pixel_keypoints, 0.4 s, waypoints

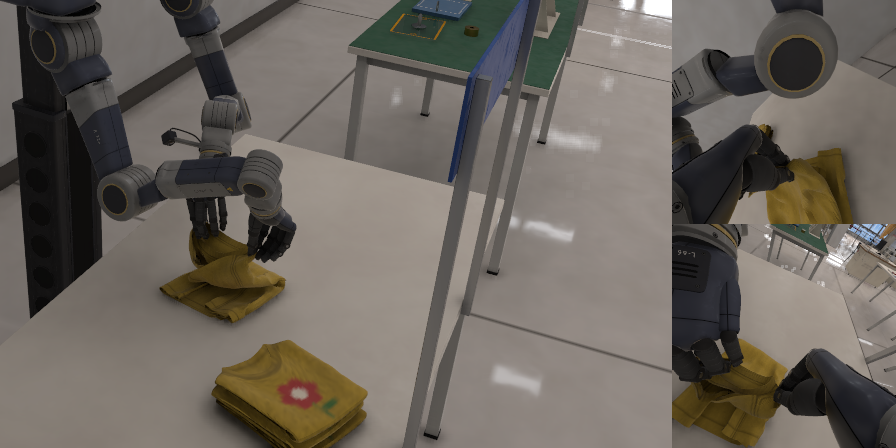R -158 50 1719, -36 82 45, 52 -23 82, 0, tips 17 44 125, 18 51 125, 4 51 127, -12 47 121, -28 49 109. L -266 14 1763, 1 95 30, 15 -29 94, 0, tips 15 -41 126, 20 -52 126, 6 -50 127, -13 -47 122, -28 -49 109. Base. Camera 1051, 11 -86 -50

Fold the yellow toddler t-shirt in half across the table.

R446437498425516499431512498t502526488i502486494m501489494r500500500l500500500 L373396504377481505374485506t504469487i499519492m499511494r500500500l500499500 B500500500
